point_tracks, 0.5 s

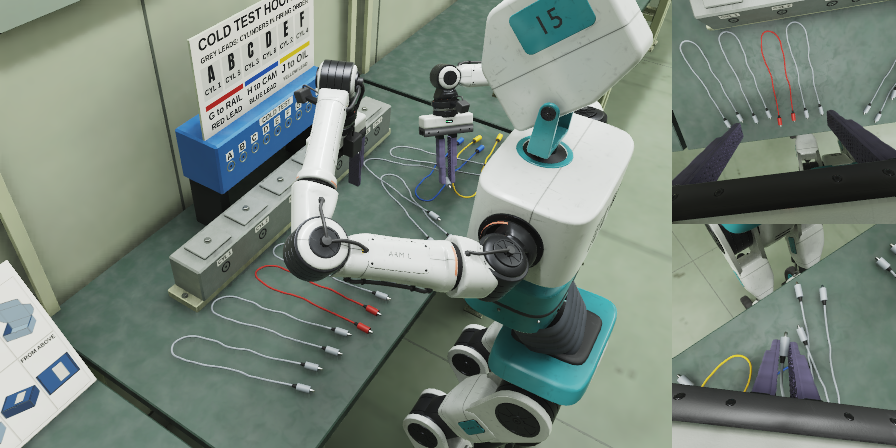R 288 -119 1619, 8 95 31, -98 13 -16, 14. L -1 -52 1220, -1 73 68, 56 -56 61, 128. Base. Camera 1103, 1 -73 -68
0: (445.0, 131.4, 1.582)
1: (452.1, 176.5, 1.622)
2: (439.8, 178.0, 1.617)
10: (335.5, 146.1, 1.139)
11: (354.9, 176.8, 1.266)
12: (312.6, 217.1, 1.175)
base: (0.000, 0.000, 0.000)

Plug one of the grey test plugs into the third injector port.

0: (443.4, 126.5, 1.558)
1: (441.3, 173.7, 1.594)
2: (433.4, 172.9, 1.596)
10: (335.5, 146.0, 1.138)
11: (354.9, 176.8, 1.265)
12: (312.7, 217.0, 1.174)
